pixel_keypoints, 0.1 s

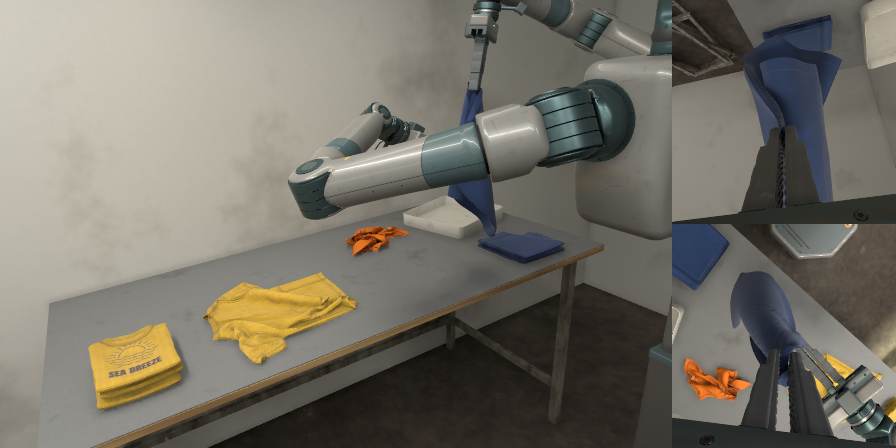R 371 -369 1242, -10 97 23, -49 16 -86, 10. L 307 -171 1275, 82 33 46, -38 -29 88, 4. Base. Camera 665, -8 -94 -34

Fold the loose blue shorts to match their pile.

R642224505636295501633294507 L577380504606406506612408501 B484493503
